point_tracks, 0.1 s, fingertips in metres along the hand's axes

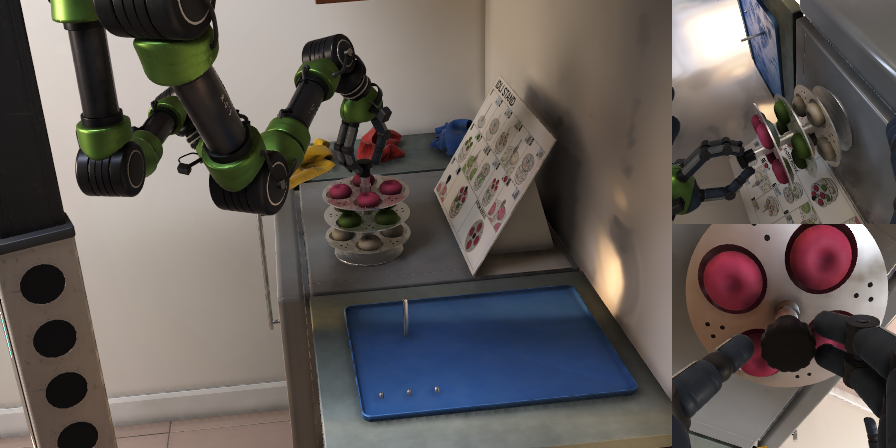R 56 -122 1805, 7 90 42, -77 32 -55, 37, tips 0 -28 146, 12 26 147, -12 27 147. L -193 -84 1902, 59 60 -54, 15 58 80, 126, tips 0 75 145, 12 -74 147, -12 -74 147. Base. Camera 1704, -7 -90 -42
0: (360.5, 101.6, 1.755)
1: (375.0, 156.5, 1.821)
2: (352.7, 164.7, 1.789)
3 thumb: (0.000, -0.028, 0.146)
4 index: (0.012, 0.026, 0.147)
5 middle: (-0.012, 0.027, 0.147)
10: (210.7, 149.7, 1.966)
11: (249.1, 203.1, 1.961)
12: (232.7, 159.6, 1.843)
13 thumb: (0.000, 0.075, 0.145)
14 index: (0.012, -0.074, 0.147)
15 middle: (-0.012, -0.074, 0.147)
base: (0.000, 0.000, 0.000)

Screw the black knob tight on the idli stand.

0: (360.7, 101.4, 1.754)
1: (374.8, 156.5, 1.821)
2: (353.1, 164.4, 1.790)
3 thumb: (0.000, -0.027, 0.146)
5 middle: (-0.012, 0.025, 0.147)
10: (210.6, 149.7, 1.966)
11: (249.2, 203.1, 1.960)
12: (232.7, 159.7, 1.843)
